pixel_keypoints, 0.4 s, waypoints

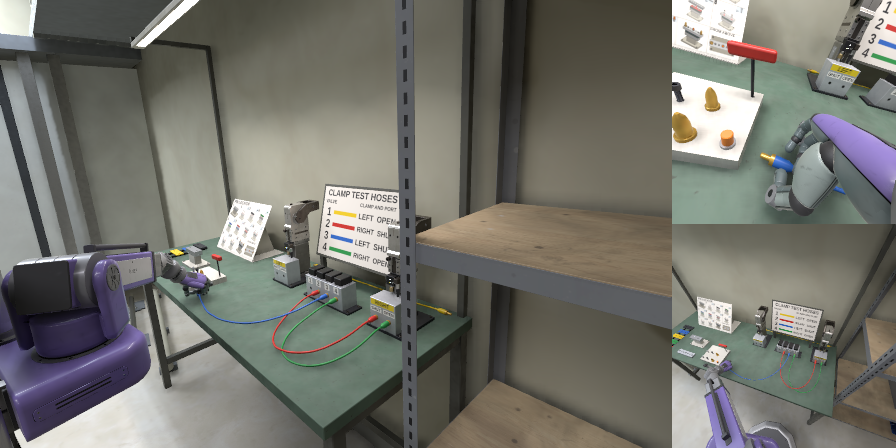R -551 281 1426, -11 83 55, 90 -16 41, 11, tips 17 26 104, 18 69 106, 6 36 87, -8 31 79, -18 32 71. Base. Camera 586, -6 -97 -24

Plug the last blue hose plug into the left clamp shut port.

R361574504361608505366606502t500500500i500500500m500500500r500500500l500500500 B500500500
